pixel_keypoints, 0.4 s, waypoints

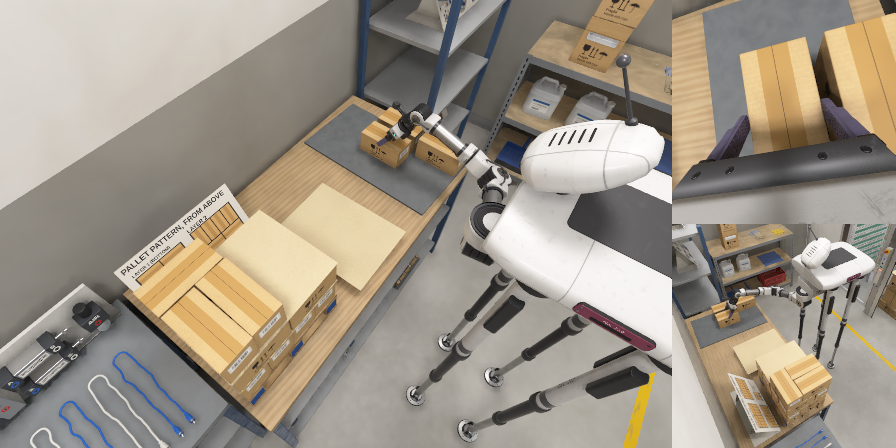R 218 -372 1597, -44 16 88, 64 -64 43, 99. Base. Camera 2081, 0 -56 -83

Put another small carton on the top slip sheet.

R567350494543377496557356493
